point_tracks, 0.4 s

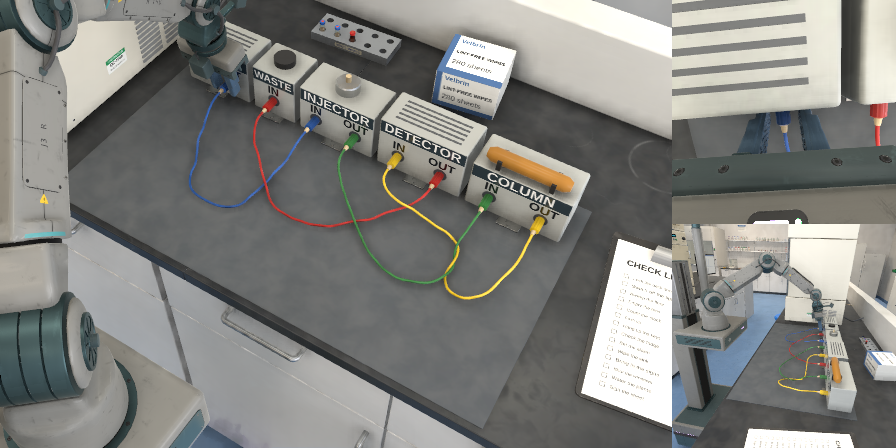R -202 -255 1378, 10 43 90, 86 42 -30, 29. Base. Camera 1804, 3 -61 -79
0: (208.0, 41.3, 1.271)
1: (213.8, 78.7, 1.386)
2: (235.4, 88.5, 1.371)
base: (0.000, 0.000, 0.000)

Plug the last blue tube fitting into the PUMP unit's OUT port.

0: (205.9, 37.3, 1.260)
1: (211.9, 75.4, 1.375)
2: (233.6, 85.2, 1.361)
